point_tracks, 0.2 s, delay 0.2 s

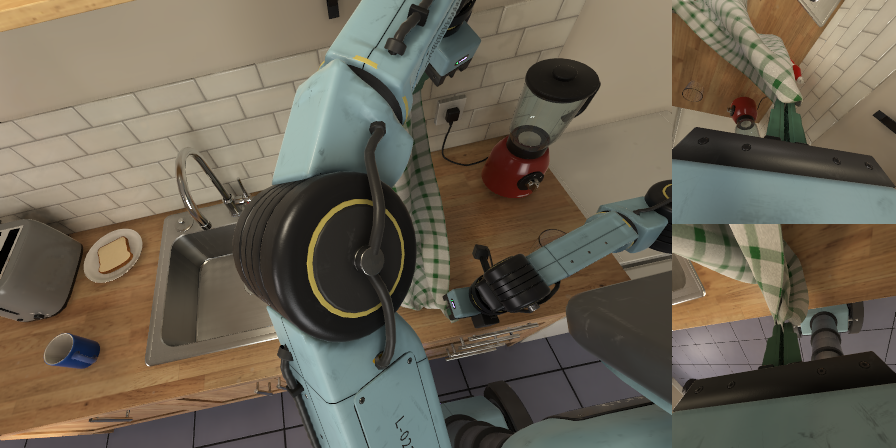R 254 189 667, -12 47 87, 98 -10 18, 3. L 117 -214 471, 4 18 98, -55 -82 17, 3. Camera 1773, -13 -52 -85
0: (484.2, 296.6, 0.562)
1: (449.4, 312.4, 0.665)
2: (459.0, 310.8, 0.669)
10: (434.3, 14.4, 0.353)
11: (408.4, 75.1, 0.473)
12: (417.4, 86.4, 0.469)

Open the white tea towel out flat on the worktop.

0: (528.2, 278.1, 0.541)
1: (490.5, 303.4, 0.639)
2: (499.4, 301.9, 0.642)
10: (401.3, 29.7, 0.367)
11: (382.9, 81.2, 0.487)
12: (392.2, 94.0, 0.484)
